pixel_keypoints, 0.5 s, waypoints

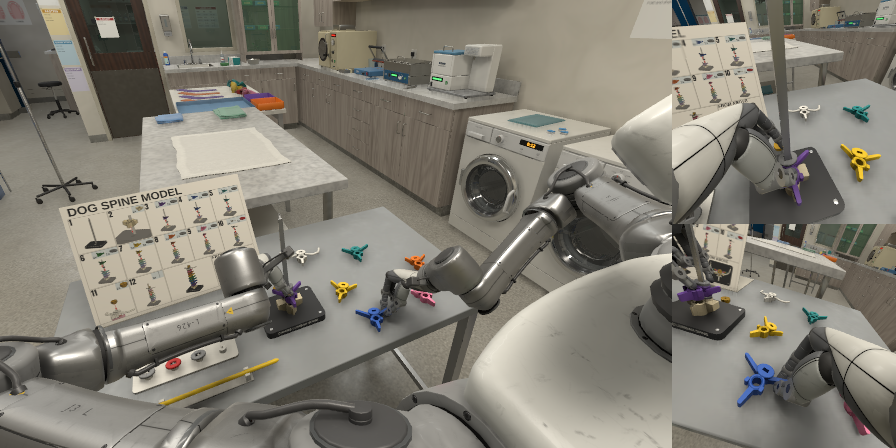R 125 213 837, -32 87 38, -34 -48 81, 0, tips 17 42 134, 18 57 135, 7 47 77, -11 44 68. L -123 149 817, 43 61 66, 48 46 -74, 20, tips 15 -26 134, 17 -76 135, 7 -47 79, -11 -44 71. Base. Camera 1394, 0 -86 -51

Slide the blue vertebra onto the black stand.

R569562492552627489547615496t505539479i508462476m500500494r500501494 L420550500453599497445581503t499503501i500501500m500500500r500500500 B500500500
